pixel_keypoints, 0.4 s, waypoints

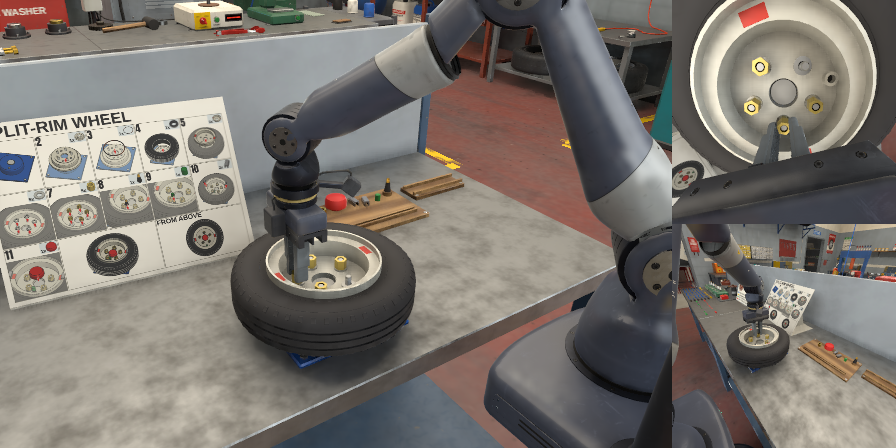R -60 72 880, -1 88 48, 50 42 -76, 16. Base. Camera 573, 2 -88 -48

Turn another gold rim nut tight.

R458464499463554509456581490 B500500500
